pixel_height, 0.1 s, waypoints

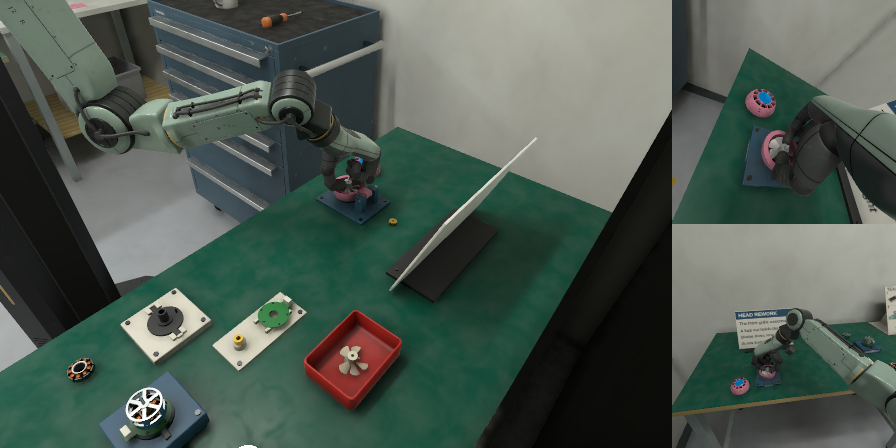R 33 533 731, 0 100 0, 88 0 47, 6, tips 23 38 129, 24 71 130, 8 54 76, -14 52 67. Base. Camera 569, 0 66 75, 100 -1 0

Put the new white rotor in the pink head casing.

R349184041501501500504t500498500i499503500m500499502r500499502 B500500500
